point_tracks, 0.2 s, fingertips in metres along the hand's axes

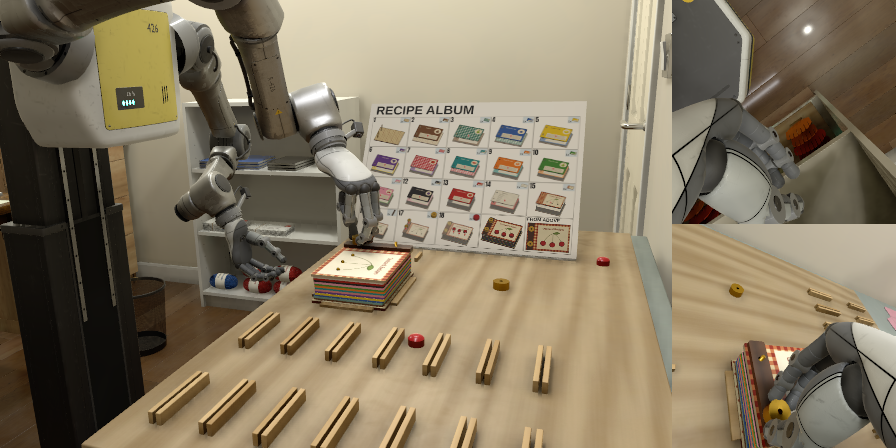R 39 16 1034, 3 97 26, 52 20 -83, 16, tips 16 34 134, 26 66 135, 7 67 135, -11 46 60. L -134 95 1434, 89 39 -25, 29 -89 -35, 14, tips 16 -36 134, 25 -66 136, 6 -66 135, -11 -67 131. Base. Camera 1198, -4 -97 -25
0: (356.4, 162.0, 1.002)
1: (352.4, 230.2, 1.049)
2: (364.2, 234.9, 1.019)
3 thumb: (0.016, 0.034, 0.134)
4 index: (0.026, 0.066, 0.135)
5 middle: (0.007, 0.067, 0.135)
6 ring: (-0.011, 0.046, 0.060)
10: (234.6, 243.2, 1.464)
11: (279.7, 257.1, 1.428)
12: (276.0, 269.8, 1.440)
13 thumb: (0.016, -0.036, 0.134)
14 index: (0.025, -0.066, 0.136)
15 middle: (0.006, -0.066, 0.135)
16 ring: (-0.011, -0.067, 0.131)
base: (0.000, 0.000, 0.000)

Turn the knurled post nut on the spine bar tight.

0: (356.2, 161.7, 1.005)
1: (355.0, 230.9, 1.044)
2: (360.6, 233.7, 1.025)
3 thumb: (0.016, 0.046, 0.130)
4 index: (0.024, 0.060, 0.133)
5 middle: (0.007, 0.060, 0.132)
6 ring: (-0.011, 0.045, 0.061)
10: (234.6, 243.2, 1.464)
11: (279.7, 257.2, 1.428)
12: (276.0, 269.8, 1.440)
